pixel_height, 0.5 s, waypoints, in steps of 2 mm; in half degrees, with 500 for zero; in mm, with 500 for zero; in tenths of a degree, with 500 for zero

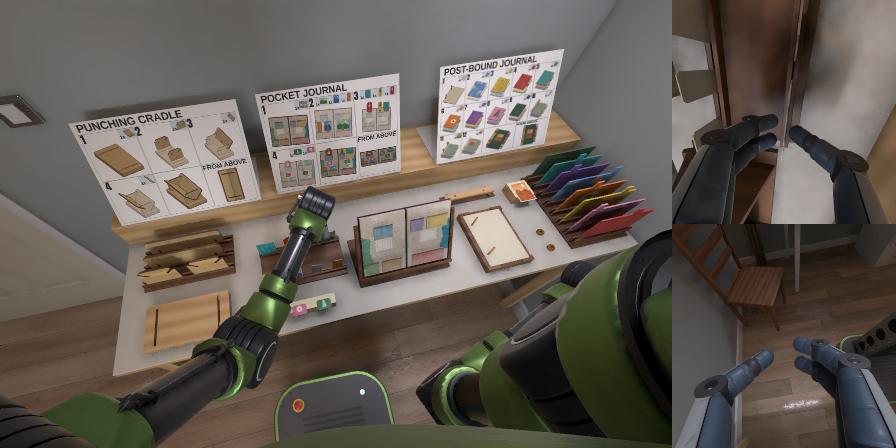R 588 706 64, 13 71 -69, -99 4 -15, 21, tips 0 -20 145, 12 18 147, -12 18 146. L -47 813 468, 8 99 -7, -24 9 97, 12, tips 0 14 144, 12 -15 146, -12 -15 146. Base. Camera 1703, 0 85 53, 100 0 0

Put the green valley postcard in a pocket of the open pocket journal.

R616375499t500500500i500500500m500500500 L320234444500500500493t500497501i500505501m500505501 B500500500
